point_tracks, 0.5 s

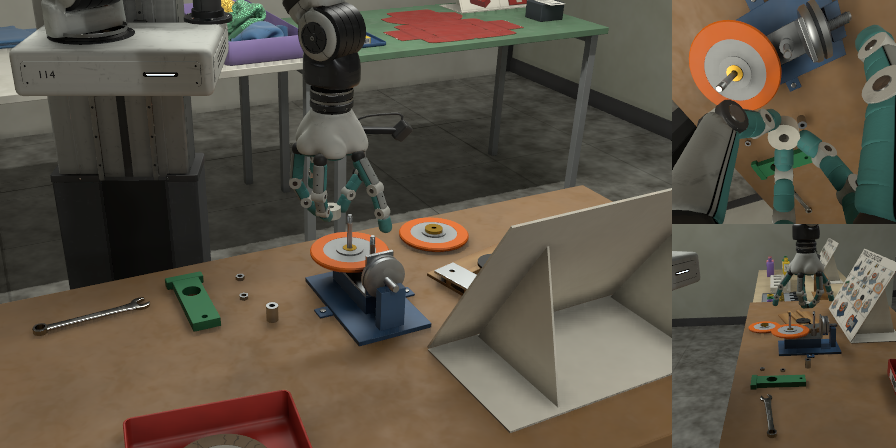R -7 -25 1151, -1 89 45, -82 25 -52, 21, tips 0 -18 146, 89 -29 145, 11 15 146, -11 15 146, -89 -29 145. Camera 664, 1 -89 -45
0: (330.6, 127.0, 1.097)
1: (341.8, 202.2, 1.162)
2: (318.4, 209.1, 1.140)
3: (0.000, -0.018, 0.146)
4: (0.089, -0.029, 0.145)
5: (0.011, 0.015, 0.146)
6: (-0.011, 0.015, 0.146)
7: (-0.089, -0.029, 0.145)

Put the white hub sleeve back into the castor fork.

0: (349.1, 120.3, 1.160)
1: (354.4, 192.6, 1.222)
2: (341.7, 197.4, 1.206)
3: (0.000, -0.006, 0.140)
5: (0.005, 0.007, 0.141)
6: (-0.004, 0.007, 0.140)
